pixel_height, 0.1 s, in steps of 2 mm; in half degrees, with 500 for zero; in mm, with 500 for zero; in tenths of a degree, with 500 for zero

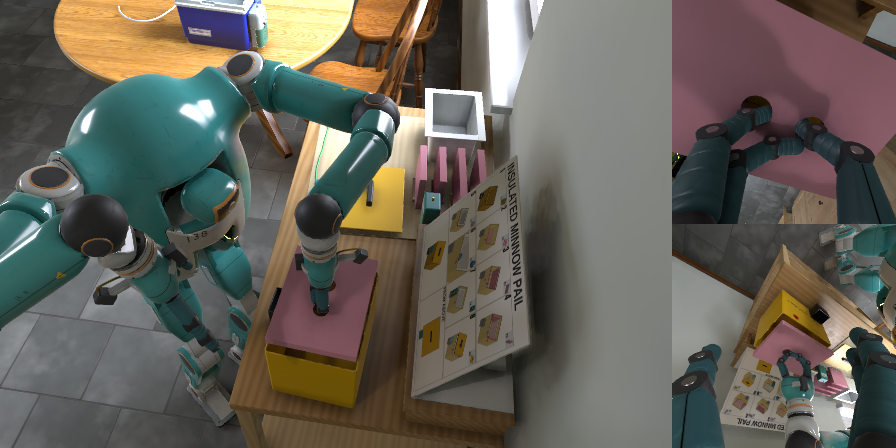R -209 719 441, 28 95 14, -46 0 89, 126, tips 0 -75 146, 12 74 147, -12 74 147. L -24 898 566, 0 100 0, 10 0 -99, 4, tips 0 18 146, 12 -18 147, -12 12 128. Base. Camera 1942, 0 77 64, 100 0 0

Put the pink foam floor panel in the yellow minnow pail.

R193302612 L320298517501500500496t500491497i500514495m500501500 B500500500
